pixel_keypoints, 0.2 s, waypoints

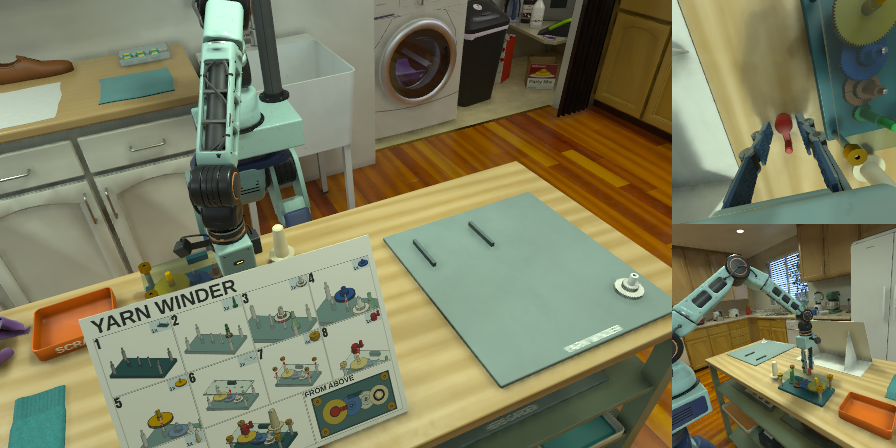R -176 160 956, 6 79 61, -43 -53 73, 43. Base. Camera 740, -6 -79 -61

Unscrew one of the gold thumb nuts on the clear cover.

R394533477 B500500500
